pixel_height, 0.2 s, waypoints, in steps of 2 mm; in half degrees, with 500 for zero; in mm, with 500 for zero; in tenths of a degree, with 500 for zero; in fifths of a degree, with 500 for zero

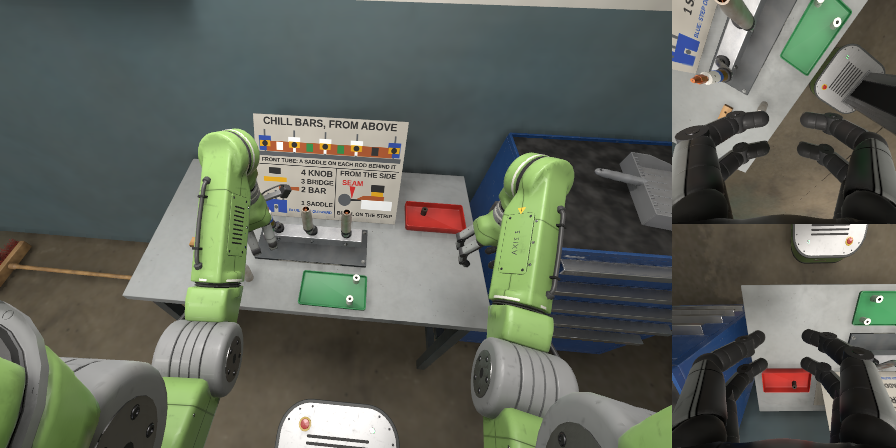R 323 616 348, 0 100 1, -100 0 8, 40, tips 18 -28 147, 18 28 147, -18 28 146, -18 -28 146. L -175 599 387, 0 100 1, 43 1 -90, 30, tips 18 23 131, 18 -23 130, -18 -23 130, -18 23 130. Base. Head 5 55. Camera 1643, 0 82 58, 100 0 0

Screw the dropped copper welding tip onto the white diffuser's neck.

R476253512499500500500t500500500i500500500m500500500r500500500 L260235520499500500501t500500500i500499500m500501500r500500500 B540513499 E500500
